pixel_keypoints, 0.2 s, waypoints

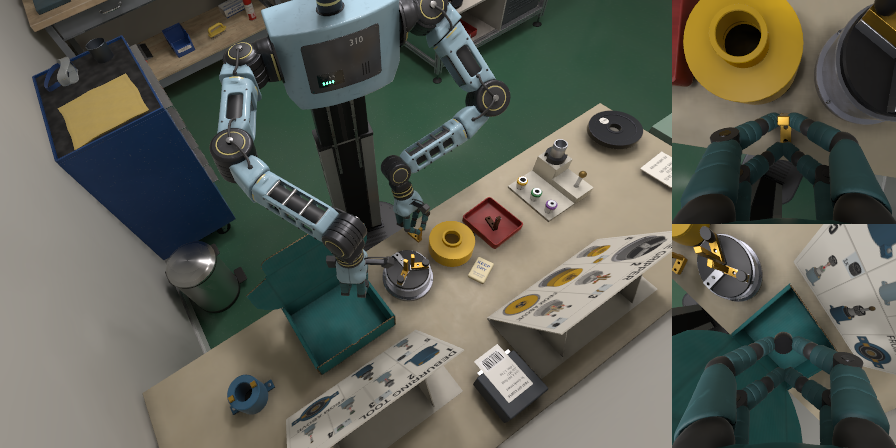R 49 139 964, 15 53 83, -10 85 -52, 14, tips 19 -15 130, 19 15 130, -19 6 127, -19 -5 127. L 244 9 1246, 37 71 61, -75 61 -25, 4, tips 19 10 129, 19 -10 130, -19 -5 130, -19 3 130. Base. Camera 1138, -15 -53 -84

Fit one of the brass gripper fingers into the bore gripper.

R514551500520580496519592504t499515494i503477488m500488494r500513493 L568457492576502495580498493t499467477i500547454m500544453r500456451 B500500500
